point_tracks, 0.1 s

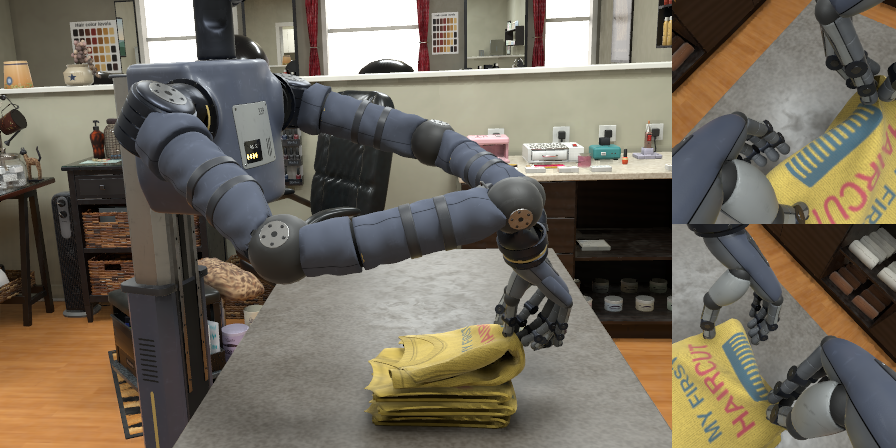R 268 155 1061, -28 88 38, 92 14 37, 0, tips 16 35 126, 22 49 125, 6 49 126, -12 47 121, -27 88 110. L 299 175 1177, -45 88 14, -76 -46 45, 54, tips 15 -13 124, 21 -82 125, 4 -82 125, -13 -83 122, -27 -85 109. Base. Camera 543, -4 -97 -23
0: (548.8, 257.7, 1.015)
1: (510.9, 327.3, 1.057)
2: (522.0, 328.4, 1.064)
3: (0.016, 0.035, 0.126)
4: (0.022, 0.049, 0.125)
5: (0.006, 0.049, 0.126)
6: (-0.012, 0.047, 0.121)
7: (-0.027, 0.088, 0.110)
10: (554.3, 265.7, 1.160)
11: (498.5, 318.0, 1.193)
12: (538.1, 341.8, 1.160)
13: (0.015, -0.013, 0.124)
14: (0.021, -0.082, 0.125)
15: (0.004, -0.082, 0.125)
16: (-0.013, -0.083, 0.122)
17: (-0.027, -0.085, 0.109)
base: (0.000, 0.000, 0.000)

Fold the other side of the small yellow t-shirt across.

0: (548.7, 257.6, 1.015)
1: (510.7, 327.2, 1.057)
2: (522.1, 328.3, 1.064)
3: (0.018, 0.065, 0.113)
4: (0.019, 0.033, 0.118)
5: (0.005, 0.040, 0.121)
6: (-0.012, 0.047, 0.122)
7: (-0.027, 0.089, 0.110)
10: (553.1, 267.7, 1.162)
11: (497.0, 319.7, 1.195)
12: (537.4, 344.0, 1.161)
13: (0.015, -0.012, 0.124)
